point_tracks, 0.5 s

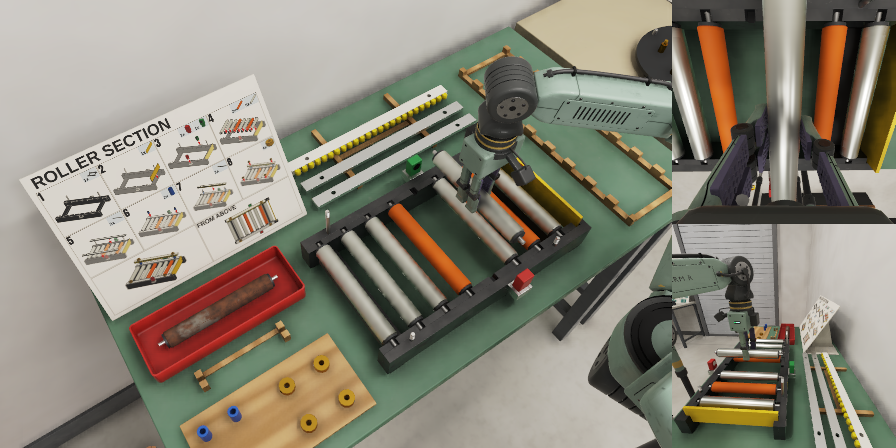R 249 -55 1004, 2 54 84, 84 -47 28, 30. Base. Camera 1815, -2 -55 -84
0: (490.3, 147.5, 0.903)
1: (465.1, 198.2, 0.997)
2: (487.0, 185.3, 1.011)
base: (0.000, 0.000, 0.000)

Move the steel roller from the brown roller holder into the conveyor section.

0: (465.5, 178.4, 0.931)
1: (445.4, 223.8, 1.026)
2: (462.3, 213.6, 1.037)
